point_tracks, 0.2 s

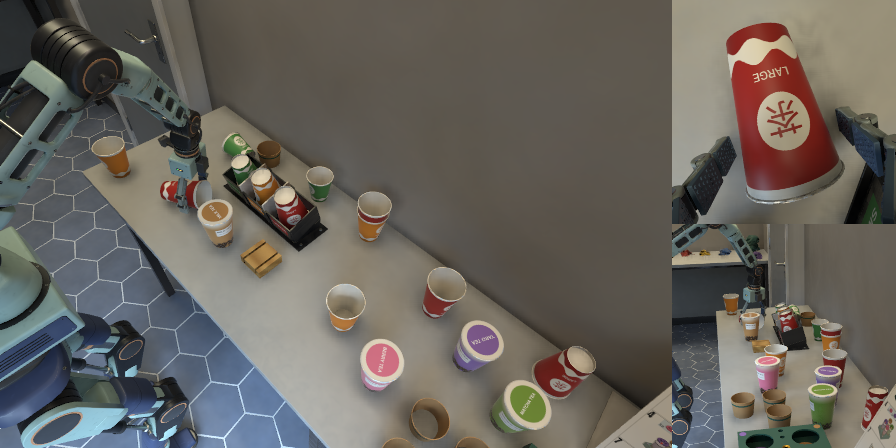R -429 -88 1167, -19 59 78, 24 -74 62, 108. Base. Camera 915, 6 -63 -78
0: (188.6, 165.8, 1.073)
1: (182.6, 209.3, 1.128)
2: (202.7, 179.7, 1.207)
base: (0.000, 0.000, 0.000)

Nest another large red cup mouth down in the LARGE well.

0: (175.7, 161.4, 1.074)
1: (177.1, 205.3, 1.130)
2: (195.8, 178.5, 1.203)
